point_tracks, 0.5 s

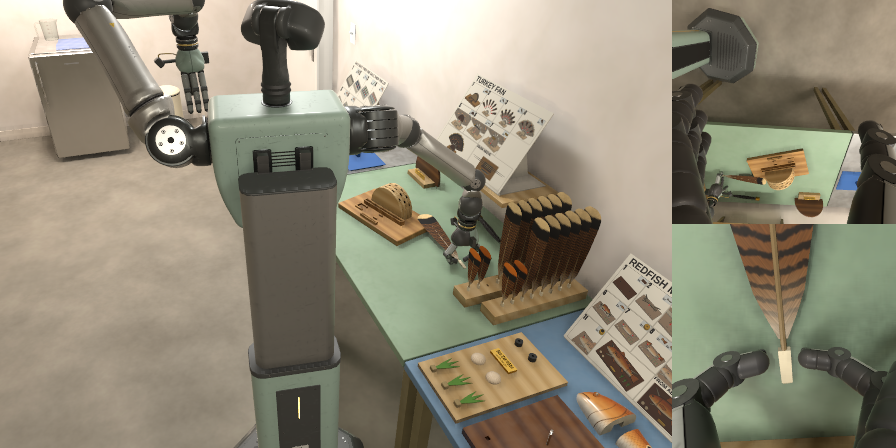R 429 132 1857, -2 84 55, 94 -17 29, 22, tips 0 -21 129, 23 101 130, 0 19 131, -23 101 131. L -415 -369 1579, -1 84 54, -35 -51 78, 126, tips 0 76 145, 23 -74 147, 0 -74 147, -23 -74 147. Base. Camera 1120, 1 -84 -54
0: (464.2, 232.3, 1.791)
1: (453.7, 262.2, 1.851)
2: (464.2, 259.9, 1.863)
3: (0.000, -0.021, 0.129)
4: (0.023, 0.101, 0.130)
5: (0.000, 0.019, 0.131)
6: (-0.023, 0.101, 0.131)
10: (188.2, 56.5, 1.514)
11: (190.3, 89.8, 1.636)
12: (197.6, 106.1, 1.522)
13: (0.000, 0.076, 0.145)
14: (0.023, -0.074, 0.147)
15: (0.000, -0.074, 0.147)
16: (-0.023, -0.074, 0.147)
base: (0.000, 0.000, 0.000)

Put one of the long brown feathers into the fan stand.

0: (464.3, 232.7, 1.792)
1: (454.0, 262.5, 1.852)
2: (464.1, 260.3, 1.864)
3: (0.000, -0.019, 0.129)
4: (0.023, 0.103, 0.129)
5: (0.000, 0.017, 0.131)
6: (-0.023, 0.102, 0.129)
10: (188.3, 56.5, 1.514)
11: (190.4, 89.8, 1.636)
12: (197.7, 106.1, 1.522)
